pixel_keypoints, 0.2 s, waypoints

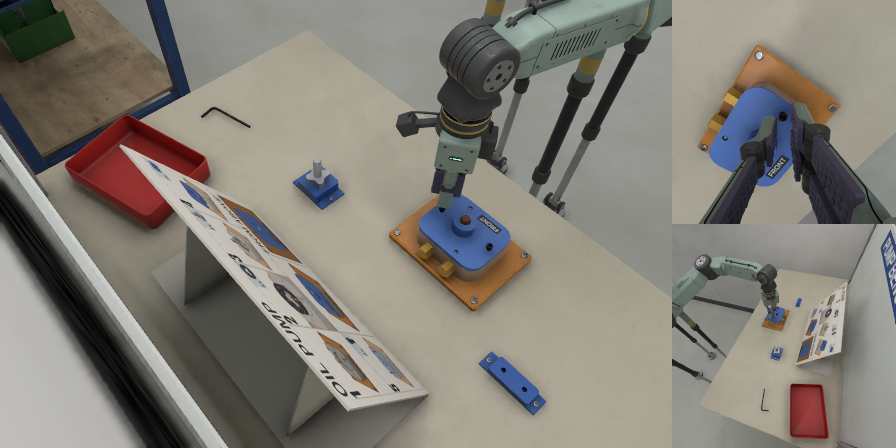R 166 -48 842, 1 57 82, 25 -79 55, 13. Base. Camera 766, -1 -57 -82

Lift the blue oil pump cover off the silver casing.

R632325472609442462625397483
